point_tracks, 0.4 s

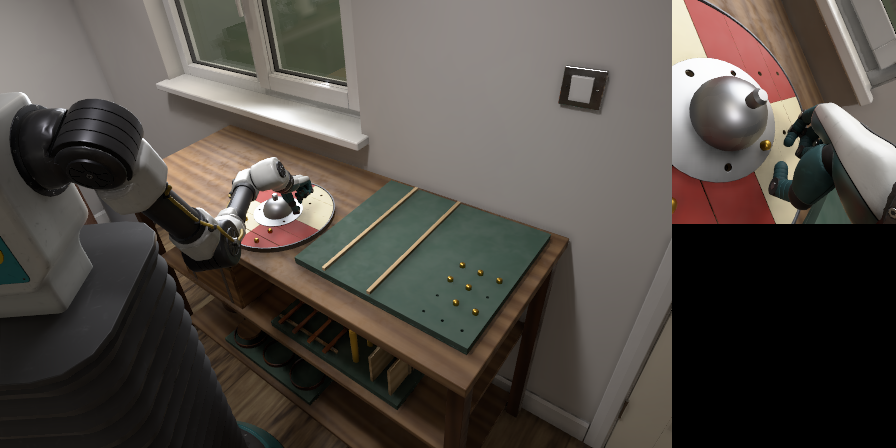R -103 -49 1363, 34 74 59, 13 -65 75, 11, tips 17 29 107, 18 65 108, 7 45 70, -10 42 61, -22 40 55. Base. Camera 814, -11 -79 -60
0: (283.8, 174.1, 1.293)
1: (299.2, 209.8, 1.352)
2: (301.1, 203.2, 1.375)
3: (0.017, 0.029, 0.107)
4: (0.018, 0.065, 0.108)
5: (0.007, 0.045, 0.070)
6: (-0.010, 0.042, 0.061)
7: (-0.022, 0.040, 0.055)
base: (0.000, 0.000, 0.000)

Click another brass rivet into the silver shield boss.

0: (305.0, 182.8, 1.237)
1: (318.7, 220.8, 1.292)
2: (322.6, 214.1, 1.312)
4: (0.018, 0.065, 0.109)
5: (0.007, 0.044, 0.073)
6: (-0.010, 0.040, 0.066)
7: (-0.021, 0.039, 0.059)
